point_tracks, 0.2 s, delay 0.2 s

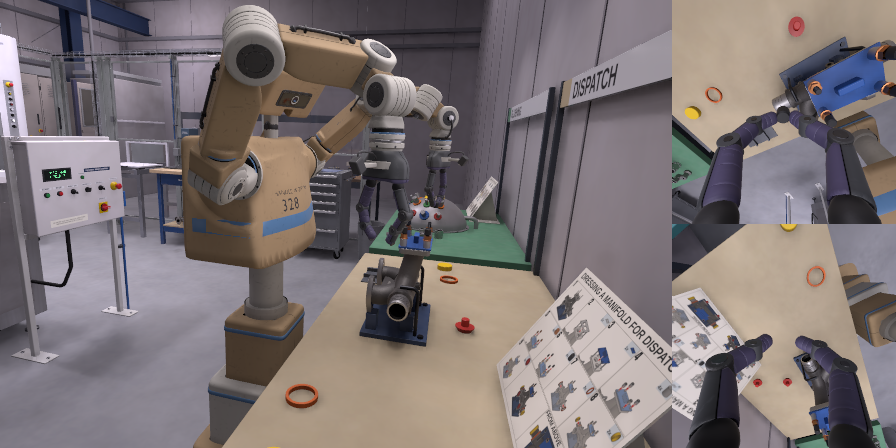R 80 18 720, -4 98 22, -70 -18 69, 26, tips 0 -22 146, 0 21 147. L 290 -66 1181, -3 97 23, -66 15 -73, 11, tips 0 13 146, 0 -14 146. Base. Camera 523, 4 -98 -22
0: (384.3, 165.3, 0.694)
1: (390.5, 235.7, 0.704)
2: (370.3, 230.6, 0.736)
3: (0.000, -0.022, 0.146)
4: (0.000, 0.021, 0.147)
10: (437.9, 159.0, 1.153)
11: (431.6, 201.0, 1.169)
12: (436.7, 199.9, 1.192)
13: (0.000, 0.013, 0.146)
14: (0.000, -0.014, 0.146)
base: (0.000, 0.000, 0.000)

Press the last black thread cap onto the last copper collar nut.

0: (384.3, 165.4, 0.694)
1: (390.5, 235.8, 0.704)
2: (370.1, 230.6, 0.736)
4: (0.000, 0.022, 0.146)
10: (434.7, 157.2, 1.105)
11: (429.0, 200.8, 1.124)
12: (432.8, 200.2, 1.138)
13: (0.000, 0.004, 0.142)
14: (0.000, -0.001, 0.140)
